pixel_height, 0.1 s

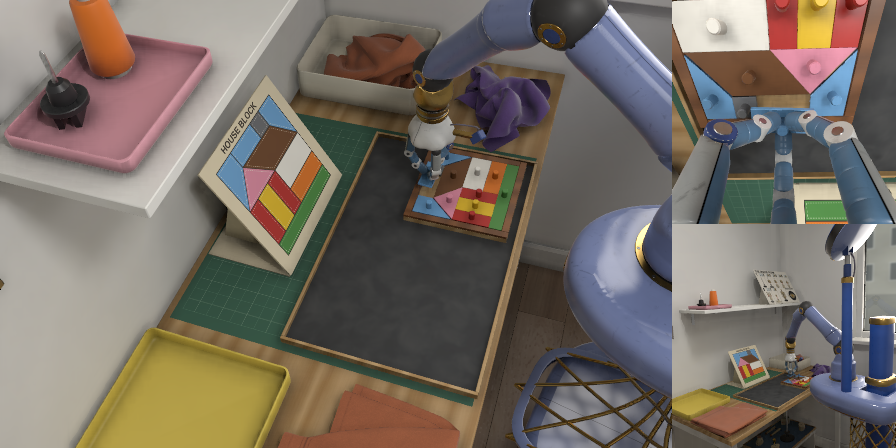R 107 1021 972, 0 100 0, -79 0 -62, 7, tips 0 -12 146, 9 5 146, -11 6 146. Base. Camera 1092, -6 77 64, 100 8 0

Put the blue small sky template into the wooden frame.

R430173058500500500493t500511494i485492490m515490490 B500500500
